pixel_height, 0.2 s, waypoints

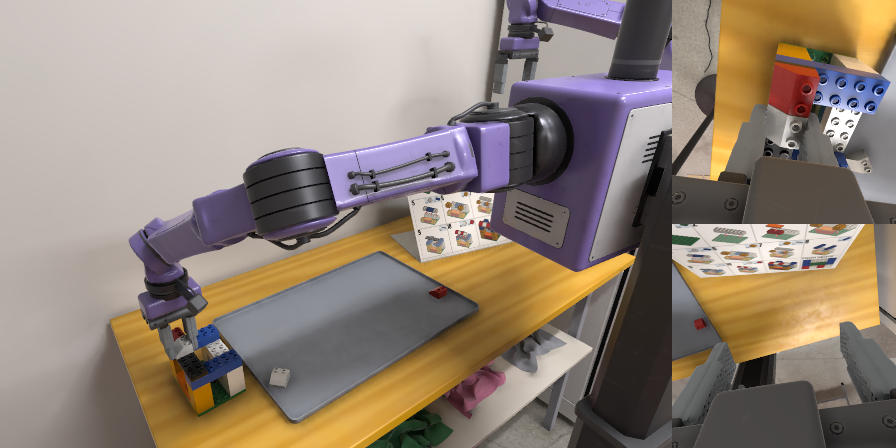R 471 165 1189, 0 100 0, 88 0 47, 94. L -294 535 616, 0 100 0, 78 0 63, 31. Base. Camera 640, -1 43 90, 100 2 0

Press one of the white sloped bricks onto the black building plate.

R512086474 L180345103500500500514 B500500500
